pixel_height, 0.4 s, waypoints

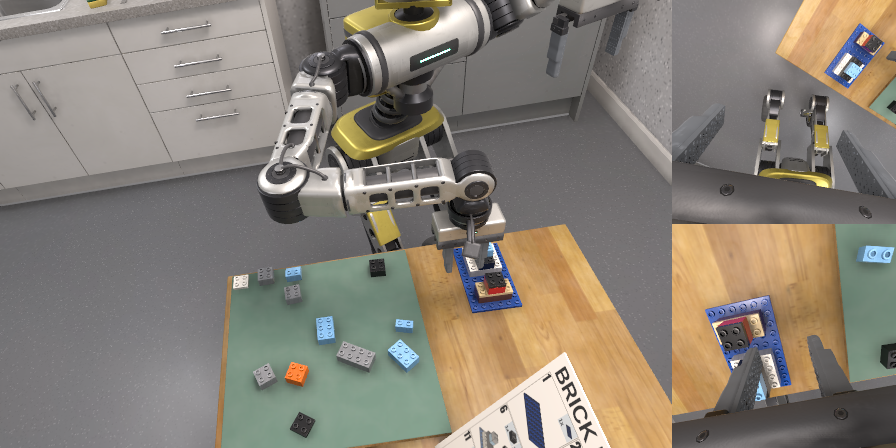R 145 713 554, 0 100 -1, -100 0 -9, 46. L 354 437 744, 0 100 0, -92 0 -40, 110. Base. Camera 823, -9 72 69, 99 13 0

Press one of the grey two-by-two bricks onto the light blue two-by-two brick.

R372268097501494501500 B500500500
